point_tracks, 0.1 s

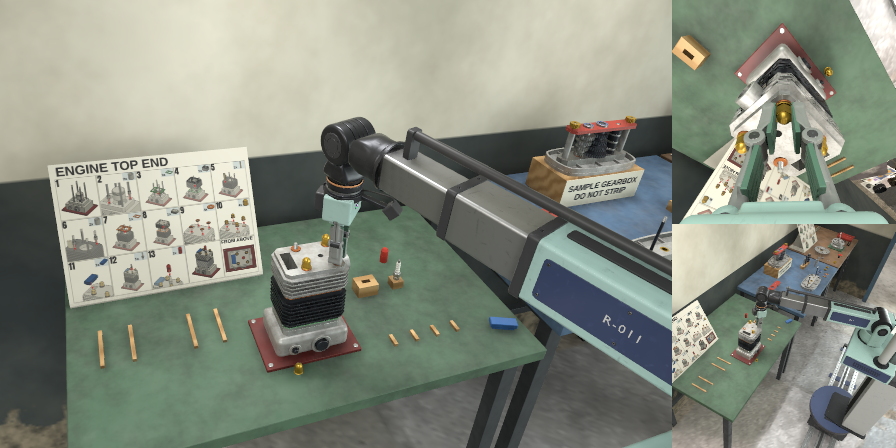R 3 54 1076, -8 84 54, -31 49 -81, 14. Base. Camera 850, 8 -84 -54
0: (342.1, 196.2, 1.011)
1: (339.4, 246.9, 1.089)
2: (333.8, 256.7, 1.062)
base: (0.000, 0.000, 0.000)

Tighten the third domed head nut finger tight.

0: (342.3, 196.2, 1.011)
1: (341.3, 248.7, 1.085)
2: (332.4, 254.8, 1.066)
